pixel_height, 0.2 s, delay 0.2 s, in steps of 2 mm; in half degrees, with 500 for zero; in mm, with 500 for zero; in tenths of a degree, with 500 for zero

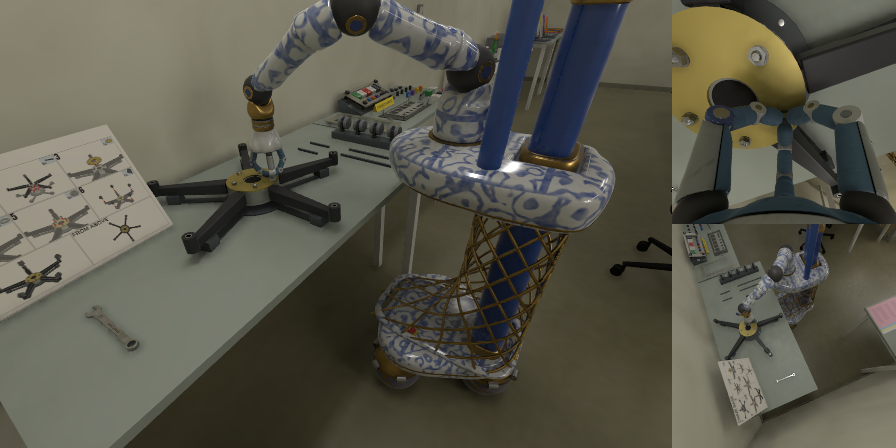R -211 443 910, -1 100 0, 98 1 -21, 7, tips 0 -10 132, 10 6 132, -10 7 132. Base. Camera 1296, -2 56 83, 100 3 0

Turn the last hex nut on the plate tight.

R270175428500472500504t500497500i502500500m498501500 B500500500
